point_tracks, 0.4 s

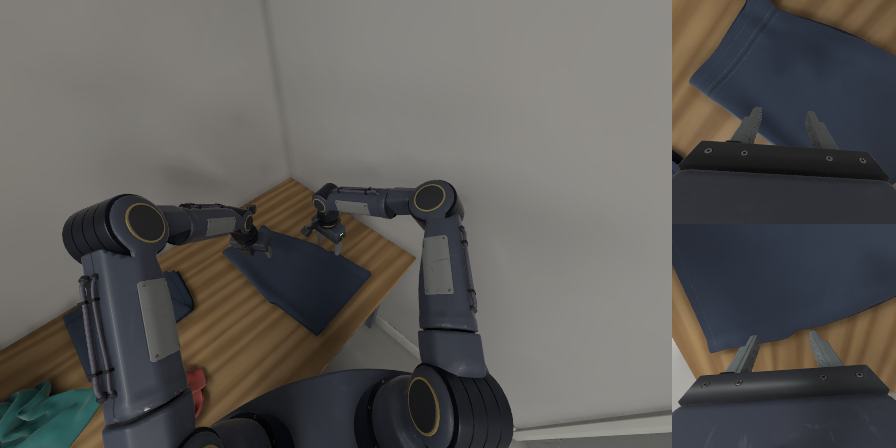R -25 75 894, 0 67 74, -75 -49 45, 70. L -262 99 869, 2 49 87, 99 10 -8, 61. Base. Head -12 48. Camera 1601, 0 -67 -75
0: (327.2, 221.2, 0.805)
1: (337.6, 251.1, 0.874)
2: (318.9, 237.5, 0.915)
10: (247.4, 236.4, 0.765)
11: (270.0, 253.2, 0.866)
12: (247.1, 250.5, 0.872)
base: (0.000, 0.000, 0.000)
head: (-0.210, 0.838)

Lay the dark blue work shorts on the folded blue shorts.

0: (320.0, 220.6, 0.817)
1: (330.9, 250.0, 0.887)
2: (312.5, 236.7, 0.926)
10: (249.9, 249.0, 0.739)
11: (272.6, 271.0, 0.827)
12: (250.4, 262.5, 0.848)
head: (-0.211, 0.840)
